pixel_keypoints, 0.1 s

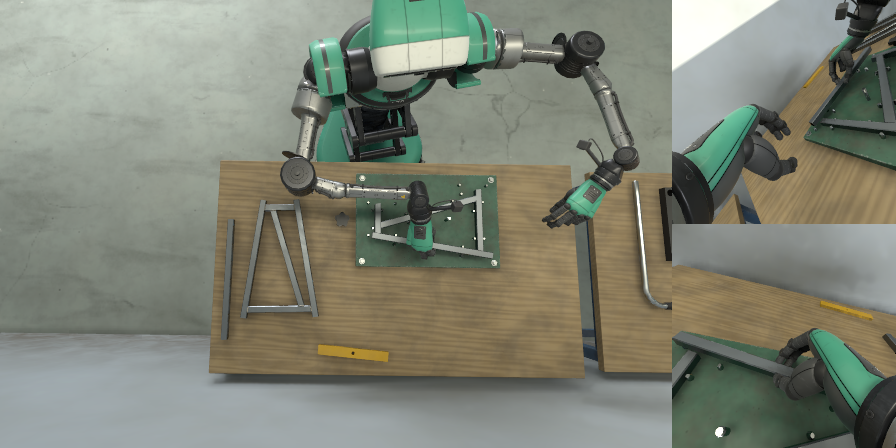R 299 66 1133, 41 22 88, -19 97 -16, 14, tips 15 33 123, 24 62 125, 6 62 124, -10 42 56, -22 42 51. L 622 -26 1044, -27 43 86, 58 -64 51, 36, tips 15 -21 124, 23 -72 126, 6 -73 126, -10 -41 66, -21 -40 59. Base. Camera 1200, 0 -12 -99

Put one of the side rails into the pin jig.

R584519501593525499593535501t504527488i498485494m499486494r500500500l501499501 L748454500715477498710493502t500500500i500500500m500500500r500500500l500500499 B500500500
